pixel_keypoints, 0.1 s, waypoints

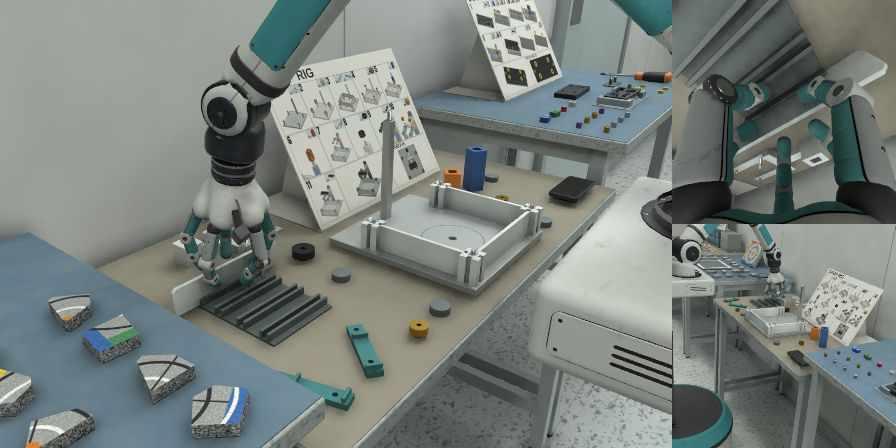R -159 61 880, -13 85 52, -77 -42 49, 58, tips 0 -37 147, 34 -11 147, 22 30 147, -22 31 147, -38 -12 146. Base. Camera 471, 0 -91 -42

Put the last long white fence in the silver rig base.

R396455500409576502378545498t500505500i494502500m497496500r503496500l504501500 B500500500
